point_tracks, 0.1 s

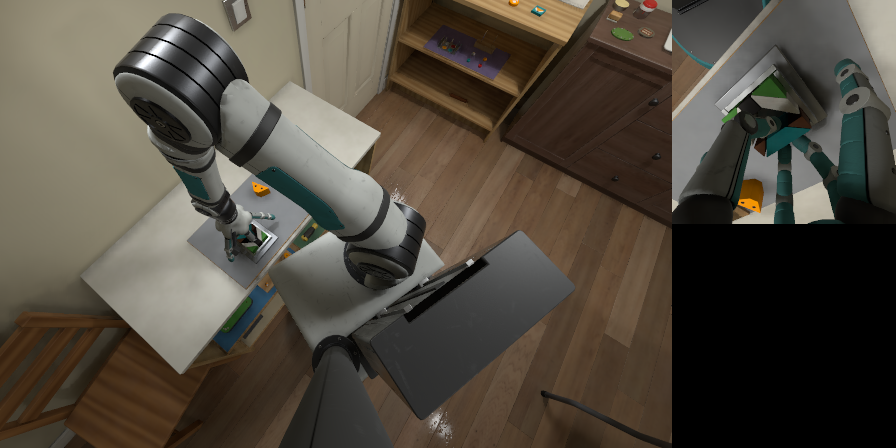R -300 29 888, 2 36 93, -77 -59 24, 22, tips 0 -20 147, 89 -29 145, 11 15 146, -11 16 146, -96 -31 142. Camera 895, 0 -36 -93
0: (230.6, 218.1, 0.776)
1: (248.7, 235.6, 0.883)
2: (239.9, 228.0, 0.893)
3: (0.000, -0.020, 0.147)
4: (0.089, -0.029, 0.145)
5: (0.011, 0.015, 0.146)
6: (-0.011, 0.016, 0.146)
7: (-0.096, -0.031, 0.142)

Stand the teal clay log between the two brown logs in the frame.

0: (230.7, 218.4, 0.777)
1: (249.1, 236.0, 0.884)
2: (239.9, 228.1, 0.894)
3: (0.000, -0.021, 0.147)
4: (0.090, -0.029, 0.145)
5: (0.012, 0.016, 0.146)
6: (-0.012, 0.017, 0.146)
7: (-0.096, -0.031, 0.143)
